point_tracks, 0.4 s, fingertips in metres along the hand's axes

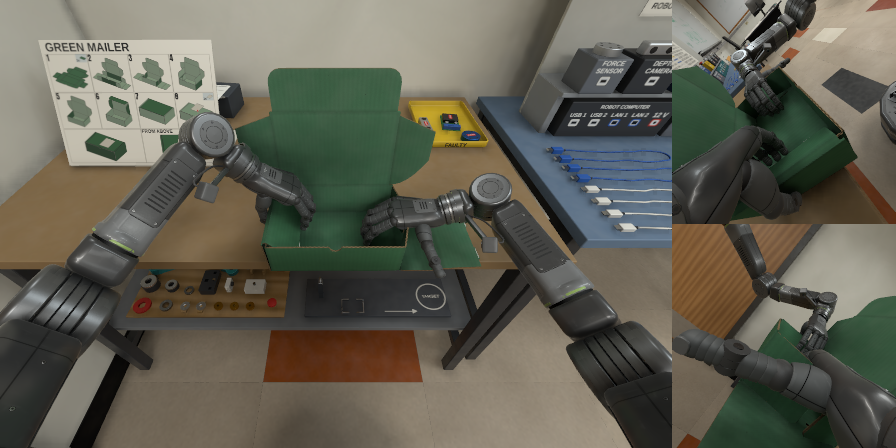R 94 41 624, -51 58 64, -86 -33 -39, 63, tips 122 2 32, 21 80 125, 4 80 125, -13 81 122, -28 83 109. L -102 -2 616, 0 65 76, -100 1 0, 54, tips 15 -12 124, 21 -82 126, 4 -80 125, -13 -80 122, -28 -82 109. Base. Head 0 37. Camera 1262, 0 -69 -73
0: (419.5, 207.5, 0.547)
1: (395.6, 248.5, 0.640)
2: (363.7, 236.4, 0.608)
3 thumb: (0.122, 0.002, 0.032)
4 index: (0.021, 0.080, 0.125)
5 middle: (0.004, 0.080, 0.125)
6 ring: (-0.013, 0.081, 0.122)
7 little: (-0.028, 0.083, 0.109)
10: (276.7, 177.7, 0.524)
11: (267.7, 222.1, 0.616)
12: (303.3, 221.9, 0.616)
13 thumb: (0.015, -0.012, 0.124)
14 index: (0.021, -0.082, 0.126)
15 middle: (0.004, -0.080, 0.125)
16 ring: (-0.013, -0.080, 0.122)
17 little: (-0.028, -0.082, 0.109)
base: (0.000, 0.000, 0.000)
head: (0.001, 0.645)

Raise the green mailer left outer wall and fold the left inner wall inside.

0: (417.2, 212.5, 0.559)
1: (393.9, 253.5, 0.648)
2: (362.4, 241.3, 0.616)
3 thumb: (0.122, 0.001, 0.032)
4 index: (0.021, 0.079, 0.125)
5 middle: (0.004, 0.081, 0.124)
6 ring: (-0.013, 0.082, 0.122)
7 little: (-0.027, 0.083, 0.109)
10: (276.8, 177.9, 0.526)
11: (272.8, 222.1, 0.617)
12: (298.2, 222.0, 0.617)
13 thumb: (0.015, -0.019, 0.124)
14 index: (0.021, -0.076, 0.125)
15 middle: (0.004, -0.077, 0.125)
16 ring: (-0.013, -0.073, 0.122)
17 little: (-0.028, -0.075, 0.109)
